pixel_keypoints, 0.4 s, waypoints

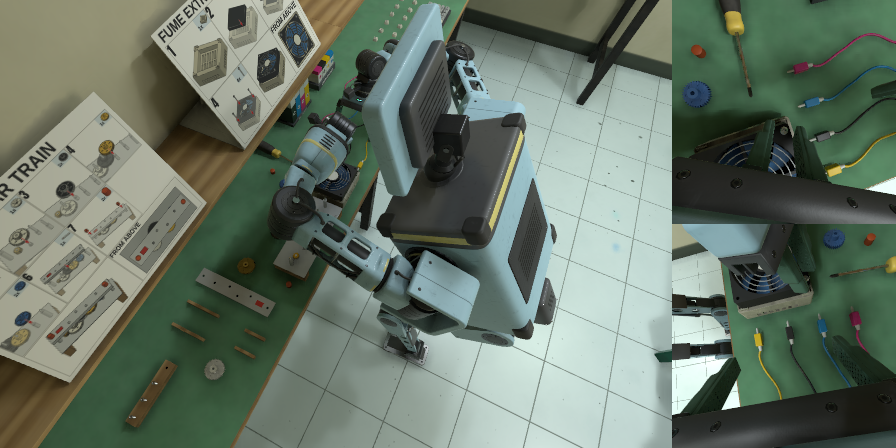R 55 -296 1288, -23 81 54, -90 -39 20, 110. L -33 -216 1272, -21 17 96, 83 -49 27, 24. Base. Camera 1892, 0 -48 -88

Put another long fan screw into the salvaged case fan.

R526305500 L495369478493387480482396480 B500500500
